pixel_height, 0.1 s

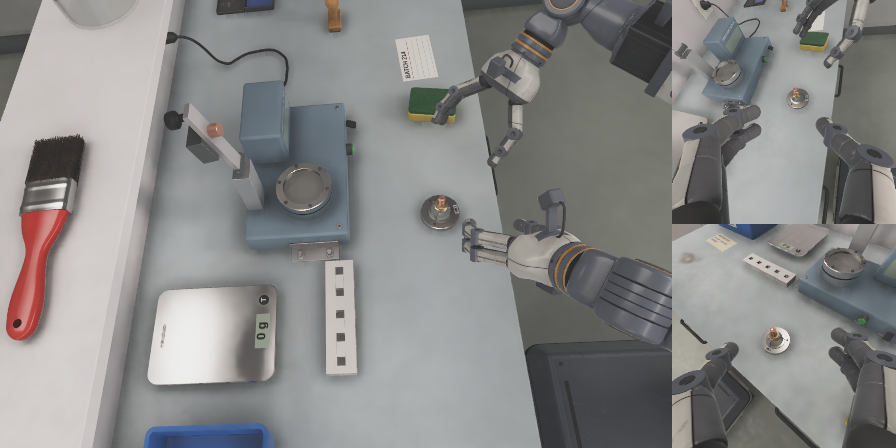R 145 736 534, -57 67 -48, -65 -2 76, 102, tips 0 -60 146, 12 59 147, -12 59 147. L 151 671 325, -36 67 65, 93 27 24, 61, tips 0 44 146, 12 -33 147, -12 -33 147. Camera 889, -9 88 46, 99 10 0

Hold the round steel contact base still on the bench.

R462154116500485503502t500499500i500501500m500501500 L486211189501495508485t500491500i500506500m500506500
